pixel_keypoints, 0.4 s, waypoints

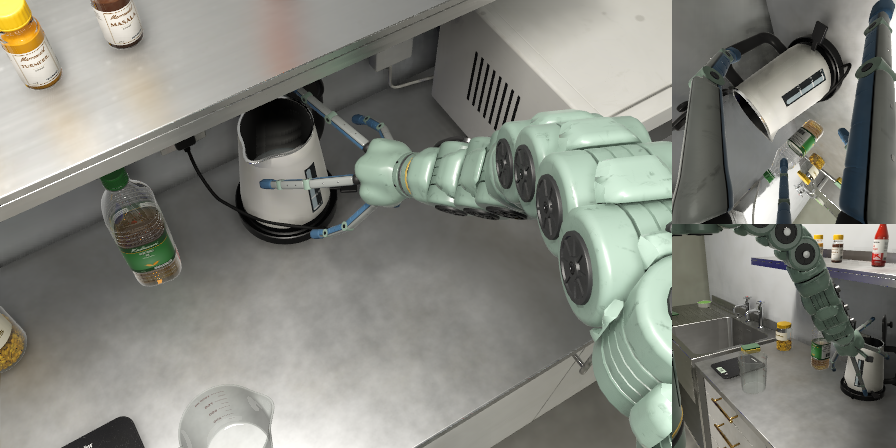R -21 -85 1098, -59 -11 80, -55 78 -30, 182, tips 0 -100 191, 137 -44 167, 59 81 191, -59 81 192, -137 -44 167. Camera 1080, -3 -52 -85

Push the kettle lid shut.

R529364462511278459433429459t500500500i501499499m500500500r500500500l497499497
